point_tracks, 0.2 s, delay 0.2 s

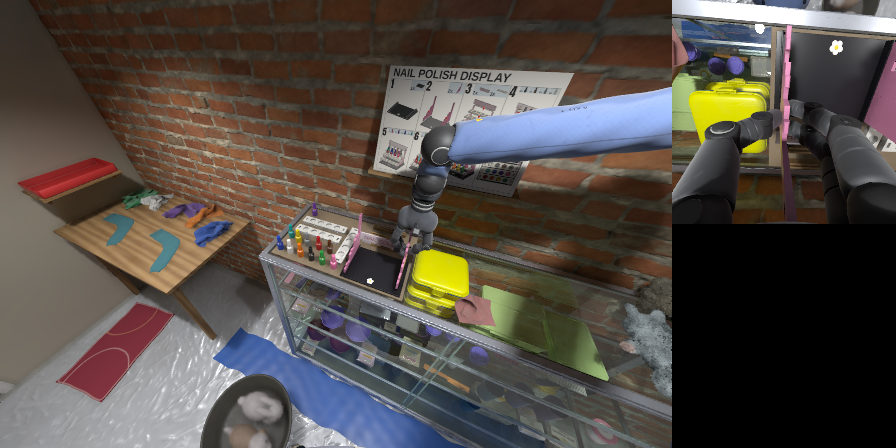R 240 86 752, -1 76 65, -91 -28 30, 1, tips 0 -12 175, 15 12 177, -15 11 178. Base. Head 0 40. Camera 1771, 0 -76 -65
0: (415.3, 221.3, 0.673)
1: (409.6, 249.5, 0.748)
2: (403.3, 247.6, 0.755)
3: (0.000, -0.012, 0.175)
4: (0.015, 0.012, 0.177)
5: (-0.015, 0.011, 0.178)
base: (0.000, 0.000, 0.000)
head: (-0.001, 0.701)

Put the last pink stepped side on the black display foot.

0: (416.5, 221.1, 0.677)
1: (409.9, 249.7, 0.750)
2: (403.9, 247.8, 0.756)
3: (0.000, -0.003, 0.171)
4: (0.015, 0.002, 0.174)
5: (-0.015, 0.003, 0.174)
head: (0.002, 0.701)
